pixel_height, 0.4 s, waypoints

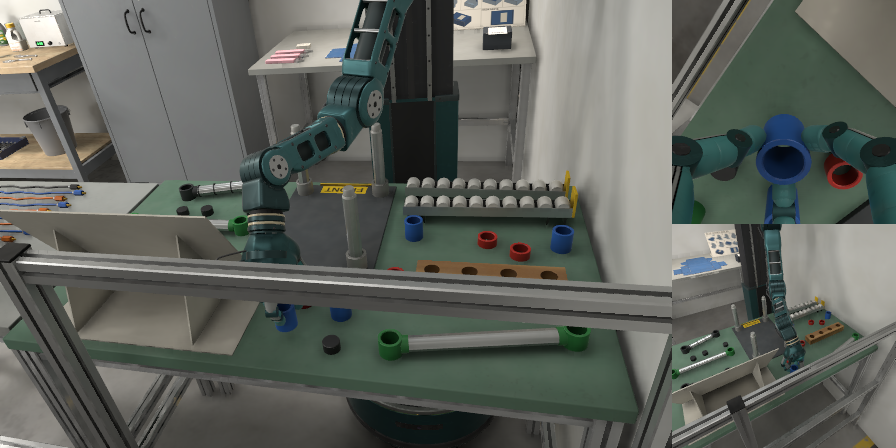R -163 595 669, -1 100 0, 7 0 100, 34, tips 0 -24 152, 21 12 152, -24 14 152. Base. Camera 664, -6 54 84, 99 11 0

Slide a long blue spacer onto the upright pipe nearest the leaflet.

R305266126500498499485t500512495i485490492m515491493 B500500500
